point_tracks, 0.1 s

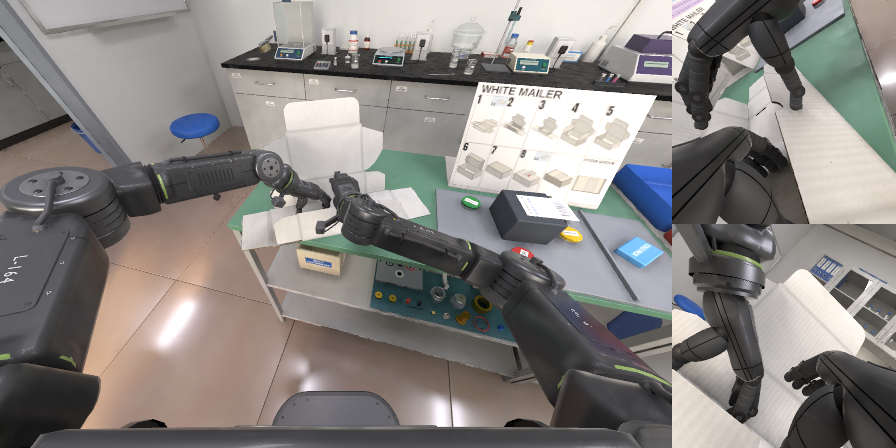R 1 -71 602, -12 15 98, -17 -98 13, 81, tips 14 -8 102, 18 89 104, 4 90 105, -11 90 102, -24 87 86. L -65 -31 642, 0 66 75, -93 28 -25, 63, tips 12 -2 105, 17 -76 106, 3 -79 105, -10 -80 102, -23 -79 90. Base. Head 0 48. Camera 1271, 0 -67 -74
0: (341.7, 182.1, 0.484)
1: (338.5, 214.9, 0.595)
2: (332.1, 178.9, 0.608)
3: (0.014, -0.008, 0.102)
4: (0.018, 0.089, 0.104)
5: (0.004, 0.090, 0.105)
6: (-0.011, 0.090, 0.102)
7: (-0.024, 0.087, 0.086)
10: (308.4, 178.3, 0.552)
11: (298.4, 216.3, 0.632)
12: (325.8, 208.5, 0.652)
13: (0.012, -0.002, 0.105)
14: (0.017, -0.076, 0.106)
15: (0.003, -0.079, 0.105)
16: (-0.010, -0.080, 0.102)
17: (-0.023, -0.079, 0.090)
base: (0.000, 0.000, 0.000)
head: (-0.001, 0.839)

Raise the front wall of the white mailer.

0: (344.7, 183.0, 0.472)
1: (340.9, 216.0, 0.584)
2: (334.3, 179.2, 0.596)
3: (0.015, -0.007, 0.103)
5: (0.003, 0.090, 0.106)
7: (-0.024, 0.088, 0.085)
10: (308.4, 182.8, 0.562)
11: (298.0, 219.9, 0.641)
12: (325.6, 212.0, 0.662)
13: (0.012, -0.001, 0.105)
14: (0.017, -0.078, 0.106)
15: (0.003, -0.078, 0.105)
17: (-0.024, -0.080, 0.090)
head: (-0.003, 0.839)
